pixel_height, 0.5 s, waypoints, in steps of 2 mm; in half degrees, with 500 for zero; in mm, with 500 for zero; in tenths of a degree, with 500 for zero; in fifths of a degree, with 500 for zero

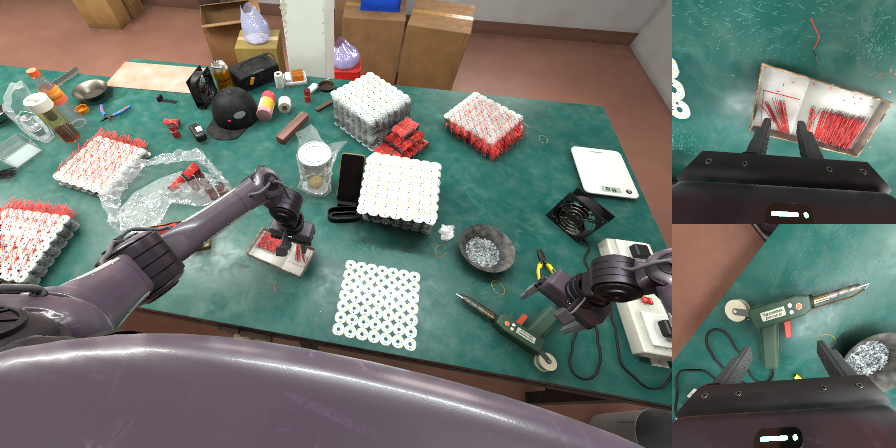R 490 709 200, 0 100 0, -65 0 76, 93. L -116 784 407, 0 100 0, -97 0 24, 36. Base. Head 12 58. Camera 1566, 0 85 53, 100 0 0

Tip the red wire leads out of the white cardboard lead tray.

R545310429 L301245395501479483513 B500500500 E500500
